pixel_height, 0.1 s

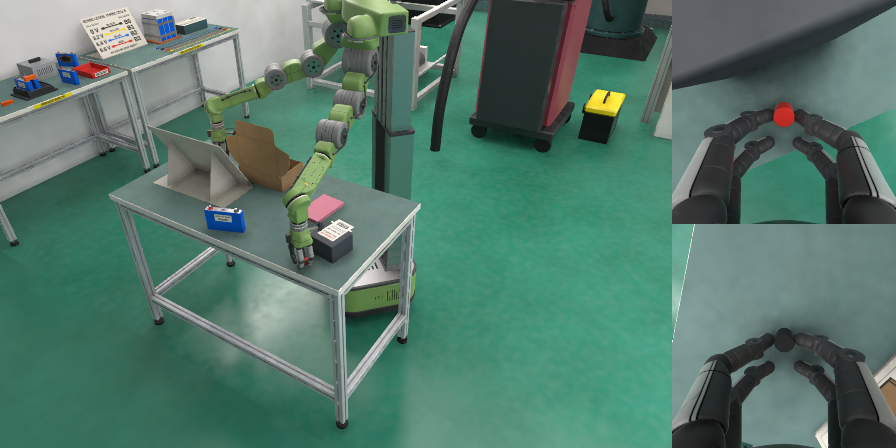R -577 1163 2228, 0 100 0, -6 0 -100, 21, tips 18 -17 147, 18 19 146, -18 19 146, -18 -19 146. L -157 1166 1423, 0 100 0, 45 0 -89, 20, tips 18 17 147, 18 -19 147, -18 -19 147, -18 19 147. Base. Camera 1182, -2 58 82, 100 3 0

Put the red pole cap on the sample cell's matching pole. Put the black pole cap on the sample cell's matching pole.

R222155019500500500495t500502500i500497500m500497500r500503500 L301261016500500500483t500495498i500508497m500508497r500492497 B500500500
